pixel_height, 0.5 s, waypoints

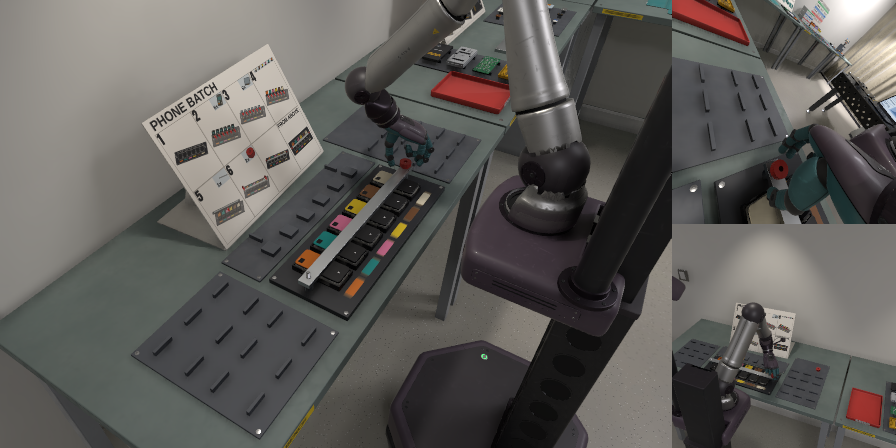R 168 687 998, 0 100 -1, 99 0 17, 50, tips 15 14 124, 23 79 126, 6 80 125, -10 40 66, -21 39 60. Camera 737, 0 67 75, 100 0 0

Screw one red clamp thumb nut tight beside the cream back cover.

R405159051500436500499t500500500i500500500m500500500r500500500l500500500
